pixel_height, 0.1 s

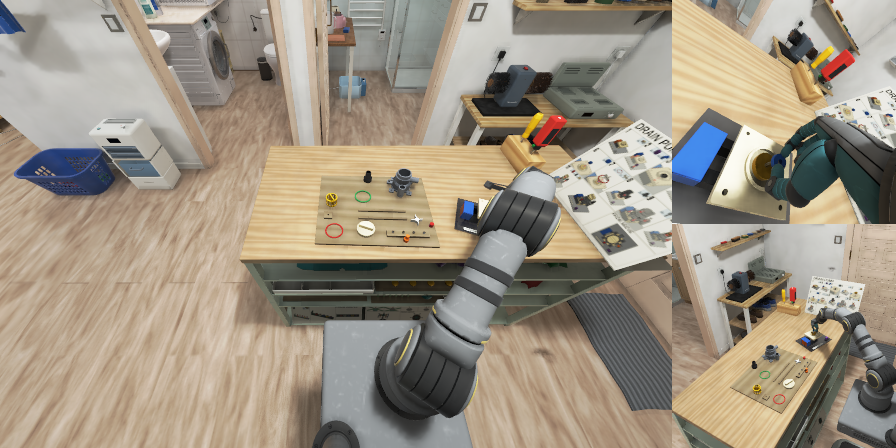R 543 589 521, 0 100 0, 66 0 75, 5, tips 15 25 91, 15 50 92, 5 36 55. Base. Head 0 53. Camera 678, 0 80 60, 100 0 0

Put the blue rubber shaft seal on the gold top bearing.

R497205086500500500495t500503498i500497499m500500501 E501500
